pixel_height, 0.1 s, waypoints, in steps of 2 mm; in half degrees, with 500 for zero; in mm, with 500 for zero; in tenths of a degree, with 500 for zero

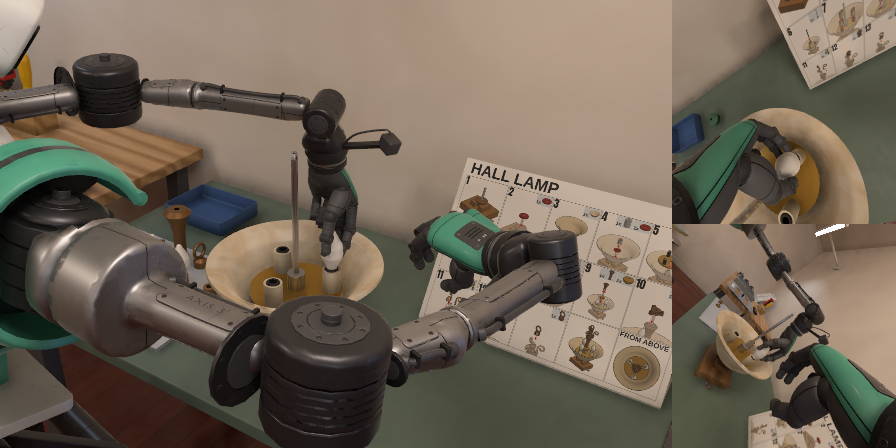R 138 512 826, -10 81 57, -62 -50 60, 28, tips 15 25 124, 24 68 125, 6 69 125, -10 40 66, -21 39 60. L 1 587 1012, -18 88 -44, -33 -48 -81, 32, tips 15 -23 124, 23 -71 125, 6 -70 125, -10 -41 64, -21 -40 58. Base. Camera 1504, 1 47 88, 100 -1 0

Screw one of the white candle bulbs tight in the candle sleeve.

R435270496500499500501t500500500i500500500m500501500r500500500l500500500 L332246459505550496485t502488498i499507499m500506499r500500497l501500498 B500500500
